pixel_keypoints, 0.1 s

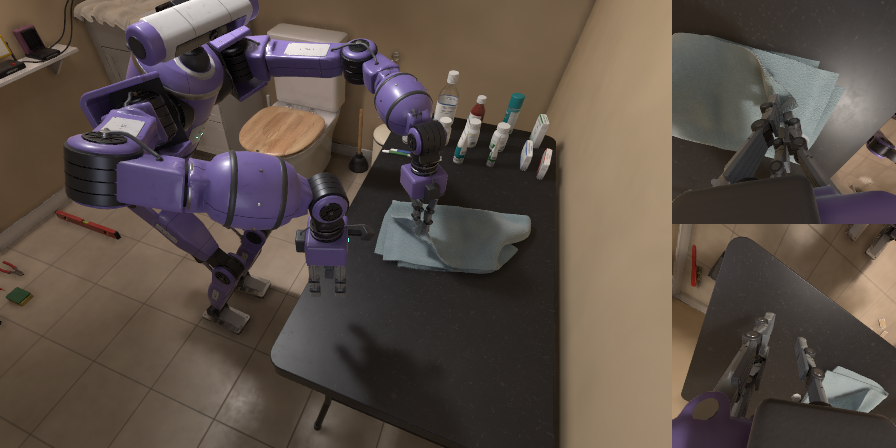R -17 125 837, 0 69 72, 4 -72 69, 38. L 224 -11 1018, 8 73 67, -96 24 -15, 1. Camera 833, 0 -69 -72

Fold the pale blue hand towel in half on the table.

R491530500491599500492567500 L587438509579493507588488511
